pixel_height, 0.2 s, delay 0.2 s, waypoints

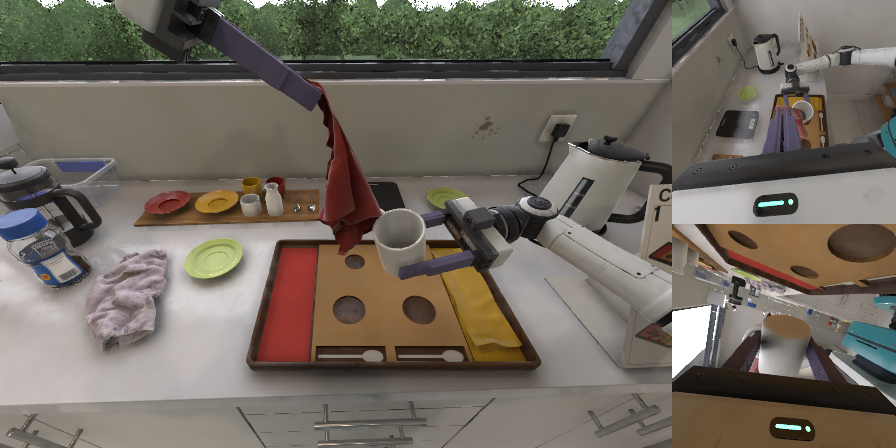R 102 315 318, -97 10 -22, 24 15 -96, 76. L -34 78 342, 79 59 16, 20 0 -98, 2. Base. Head -3 39. Camera 464, 0 63 78, 100 0 0

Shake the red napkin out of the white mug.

R398258129495503493490 L299071410503498492499 B500500500 E497501
